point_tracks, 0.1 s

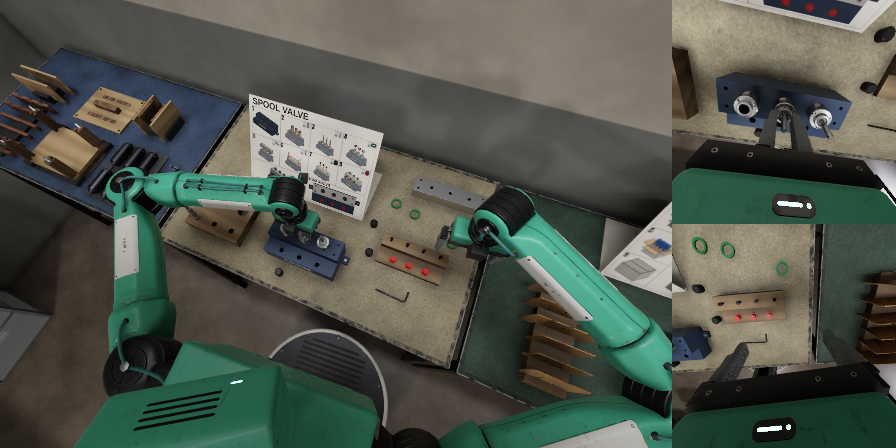R 300 64 724, 7 39 92, 95 26 -18, 110. L -94 21 884, 7 39 92, 91 35 -22, 19. Base. Camera 942, -7 -39 -92
0: (483.2, 231.6, 0.614)
1: (435.9, 242.8, 0.736)
2: (493.2, 258.3, 0.712)
10: (293.9, 212.4, 0.774)
11: (308.1, 232.9, 0.879)
12: (295.7, 228.0, 0.888)
base: (0.000, 0.000, 0.000)

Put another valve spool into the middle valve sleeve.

0: (483.1, 231.5, 0.614)
1: (435.9, 242.7, 0.736)
2: (493.2, 258.2, 0.712)
10: (294.0, 212.6, 0.775)
11: (309.2, 233.4, 0.880)
12: (294.6, 227.7, 0.890)
